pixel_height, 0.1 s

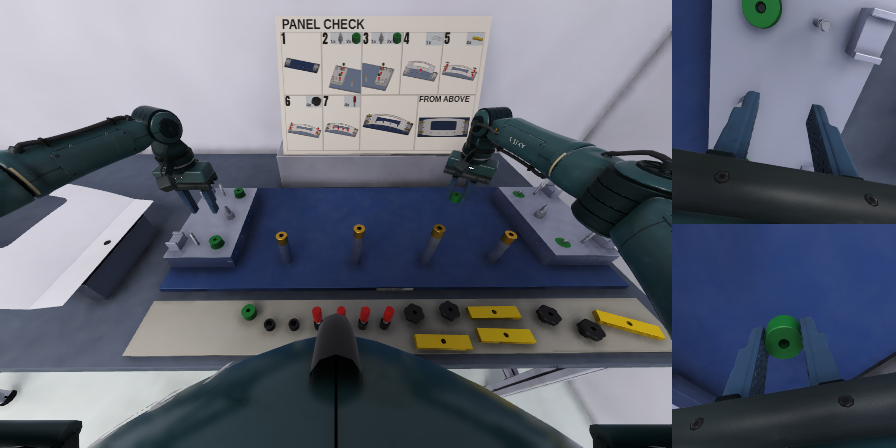R 349 410 513, 1 100 -1, -85 1 53, 28. L -338 383 432, 0 100 0, -100 0 0, 42. Base. Head 0 46. Camera 494, 0 72 70, 100 0 0

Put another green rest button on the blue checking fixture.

R455195083500500500472 L203207111 B509466501
